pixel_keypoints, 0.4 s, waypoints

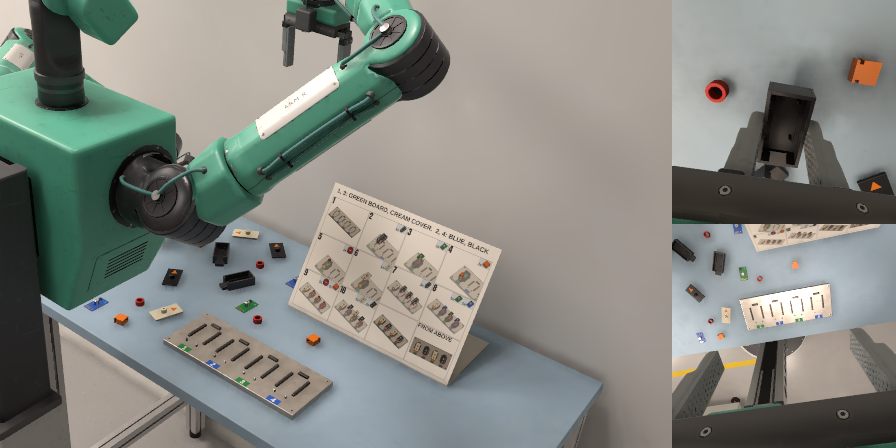R -40 -284 1533, -8 87 49, 80 35 -48, 110. L -423 -1 2103, -8 87 49, 75 38 -54, 35. Base. Camera 1126, 8 -87 -49

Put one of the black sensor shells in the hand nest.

R482168500450253500506280500 L339442447343511453337507444 B500500500
